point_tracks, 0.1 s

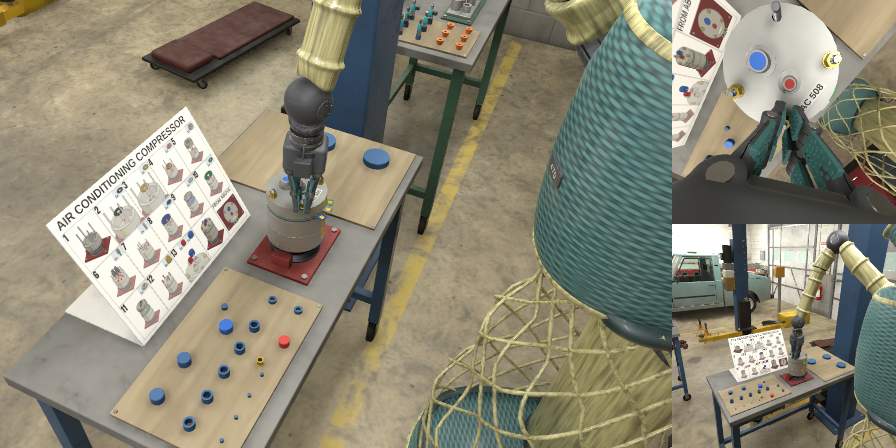R -67 -51 1203, -8 72 69, 99 12 -1, 8. Camera 991, 7 -72 -69
0: (304.7, 150.5, 1.121)
1: (295.2, 197.3, 1.204)
2: (308.9, 199.0, 1.203)

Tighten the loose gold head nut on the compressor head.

0: (304.6, 150.6, 1.121)
1: (297.0, 197.5, 1.204)
2: (306.9, 198.8, 1.203)
